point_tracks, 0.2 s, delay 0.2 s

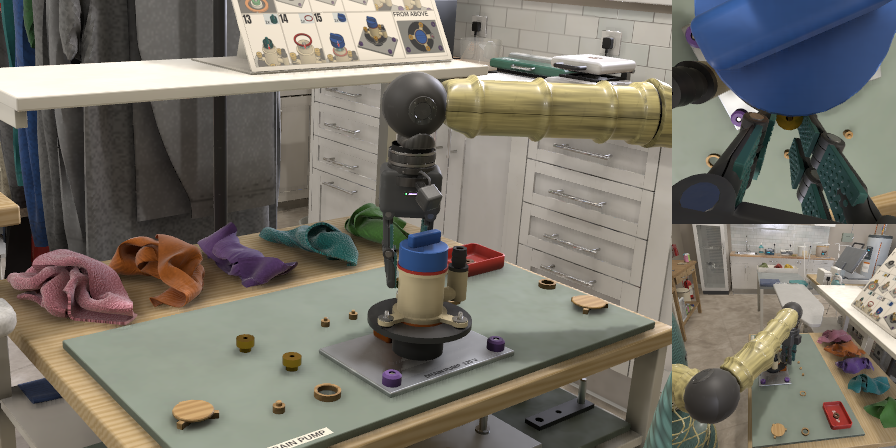R 95 64 1243, -4 95 30, -100 -4 1, 24. Camera 533, 3 -95 -30
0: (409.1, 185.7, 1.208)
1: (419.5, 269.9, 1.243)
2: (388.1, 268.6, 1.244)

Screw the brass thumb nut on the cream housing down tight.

0: (411.1, 186.1, 1.207)
1: (418.1, 270.8, 1.241)
2: (393.4, 268.5, 1.246)
